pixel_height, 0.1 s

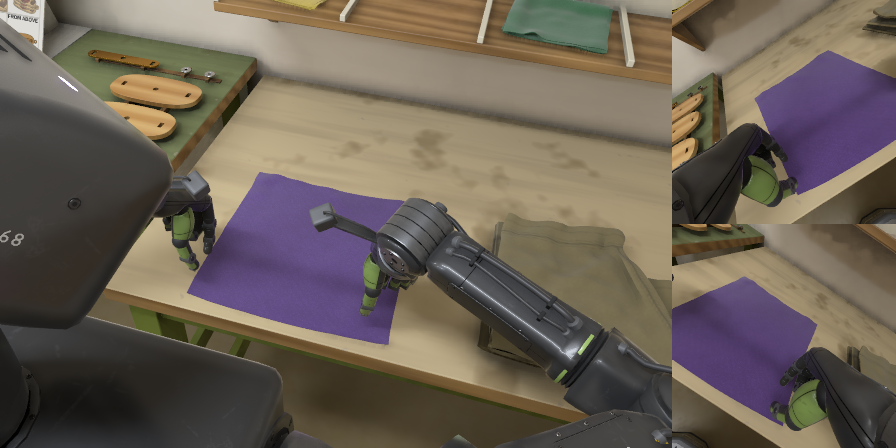R 68 637 536, -20 98 -10, 21 14 97, 13, tips 15 27 124, 15 67 125, 7 43 74, -10 40 66, -21 39 60. L -177 637 610, 12 97 -19, -34 -14 -93, 13, tips 15 -27 124, 15 -67 125, 7 -43 75, -10 -40 66, -21 -39 59. Base. Camera 696, 2 68 73, 100 -3 0

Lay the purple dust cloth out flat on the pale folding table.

R368297055500500500499t500499500i500500500m500500500r500500500l500500500 L200254056500500500501t500501500i500499500m500500499r500500500l500500500 B500500500
